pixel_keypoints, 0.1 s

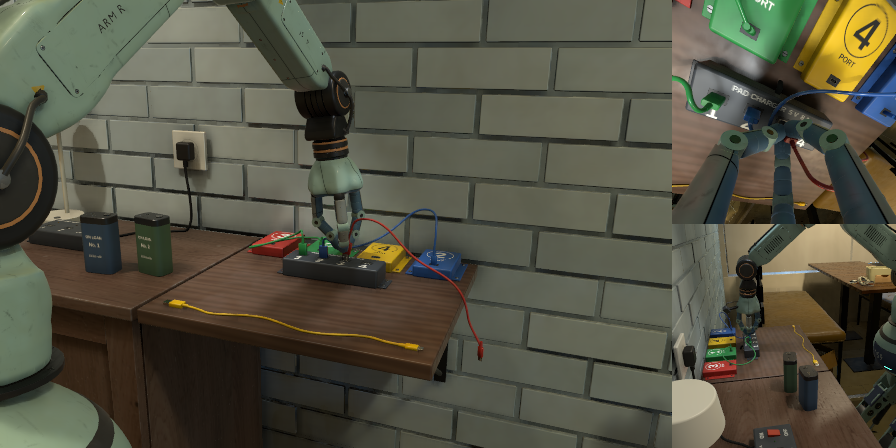R 12 32 1006, 13 96 24, 91 -2 -41, 1, tips 0 -6 145, 9 3 147, -10 4 146. Base. Camera 1159, 1 -97 -26

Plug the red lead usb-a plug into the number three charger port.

R497425500501526499509526501t500504498i489496494m511496494
